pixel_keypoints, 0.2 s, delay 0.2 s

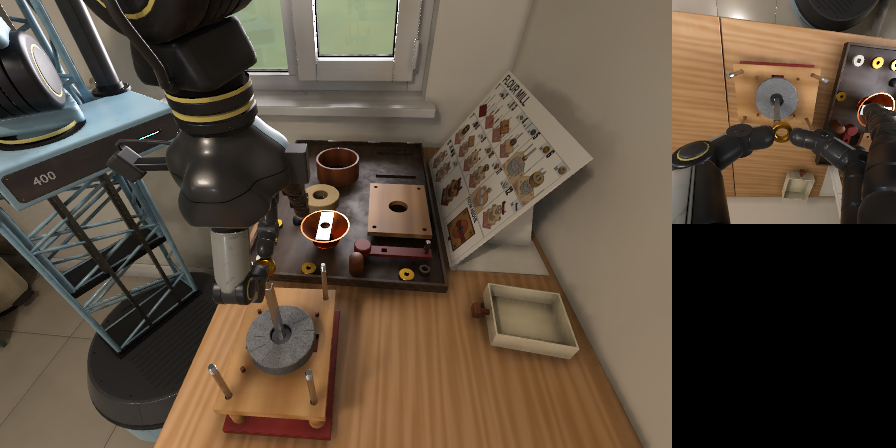R -84 45 368, 3 71 70, 7 -70 71, 16, tips 0 -23 158, 30 101 173, 0 17 161, -30 100 174. Camera 1364, -3 -75 -66

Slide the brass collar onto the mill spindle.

R401444492425581506429558479t500503499i500500500m500494497r500500500
